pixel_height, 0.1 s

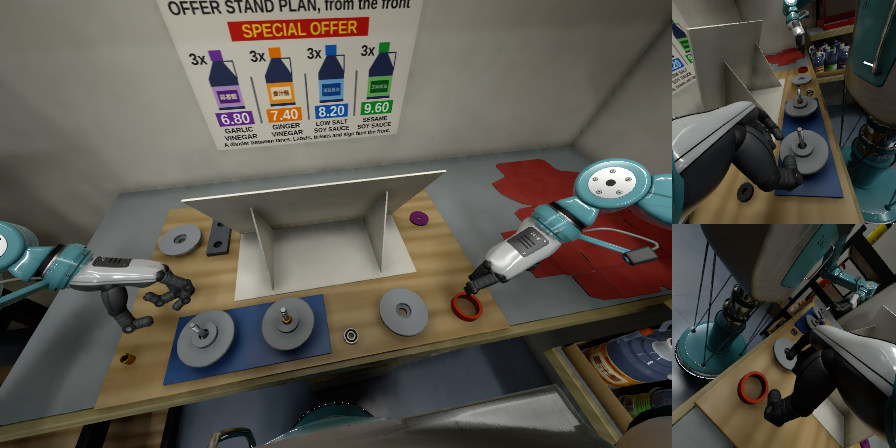R 278 413 208, 0 100 0, -94 0 -34, 35, tips 15 13 111, 15 82 112, 6 43 74. L -284 412 151, 27 88 -39, -83 1 -56, 17, tips 17 -24 106, 17 -69 107, 6 -43 74. Base. Camera 526, 0 75 66, 100 0 0

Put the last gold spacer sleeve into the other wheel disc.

R486286113500500500501t500499501i500500500m500500500 L139324100499503500499t500500500i500500500m500500500
